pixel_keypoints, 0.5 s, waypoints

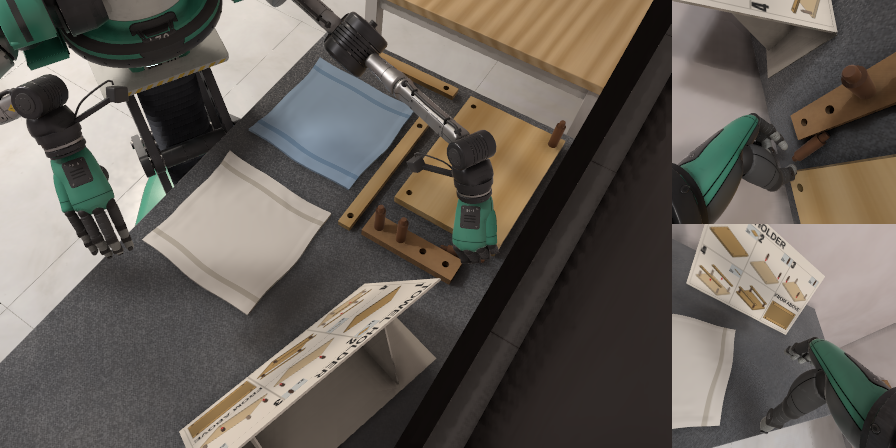R -365 -10 1014, 0 51 86, 46 76 -46, 96, tips 15 -12 123, 21 106 124, 4 106 125, -13 107 122, -28 104 102. L 262 43 1165, 39 36 85, 24 -93 28, 14, tips 15 -27 124, 16 -68 125, 6 -43 74, -10 -40 66, -21 -39 60. Base. Camera 1077, 0 -51 -86

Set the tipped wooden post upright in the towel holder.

R253426500 L618508534635534529630561526t500500500i500500500m500500499r500500500l500500499 B500500500
